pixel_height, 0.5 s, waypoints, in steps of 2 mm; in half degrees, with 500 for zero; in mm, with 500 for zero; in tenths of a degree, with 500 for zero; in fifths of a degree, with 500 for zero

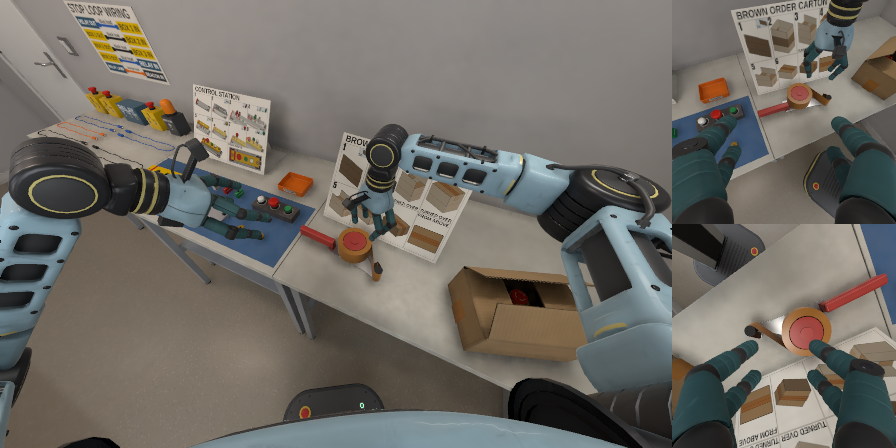R 87 450 373, -5 100 -2, -57 -1 82, 52, tips 18 -34 131, 19 34 131, -19 34 131, -19 -34 131. L -174 307 295, 53 70 47, 66 0 -75, 98, tips 18 57 131, 19 -57 131, -19 -57 131, -19 57 131. Base. Head -6 50. Camera 1484, 0 77 64, 100 0 0

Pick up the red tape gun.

R339221501495571519500t500500500i500500500m500500500r500500500 L243208588500500500501t500500500i500500500m500500500r500500499 B500500500
